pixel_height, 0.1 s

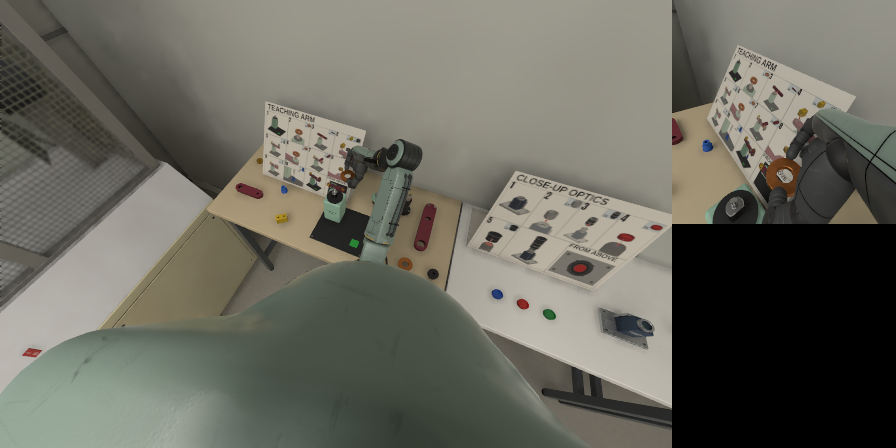R 39 606 543, -45 89 -5, -10 0 99, 28, tips 22 24 130, 22 87 131, 8 54 75, -13 52 67. Base. Head 16 60. Camera 785, 0 87 50, 100 0 0

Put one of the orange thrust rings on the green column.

R346175179500500500485t501515495i502485495m500500501r500500500 B479500500
